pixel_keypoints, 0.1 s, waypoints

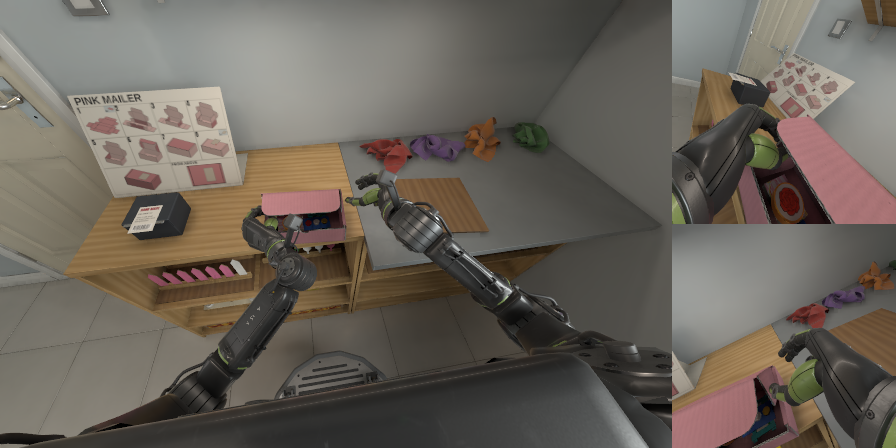R 50 -81 570, -70 -3 71, 51 -72 47, 45, tips 15 18 124, 24 77 125, 7 77 125, -10 40 65, -21 39 59. L -184 -33 597, -3 -52 85, 98 14 12, 0, tips 17 -41 124, 23 -55 125, 8 -52 125, -10 -43 56, -22 -42 51. Base. Head -8 52. Camera 542, 0 -62 -79

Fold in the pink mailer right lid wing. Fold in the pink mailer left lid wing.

R561427499512458487524428506t500493500i500506500m500506500r500500500l500500500 L418519503434482503427480503t494475488i498513494m496513492r500501500l501501500 B500500500 E500499
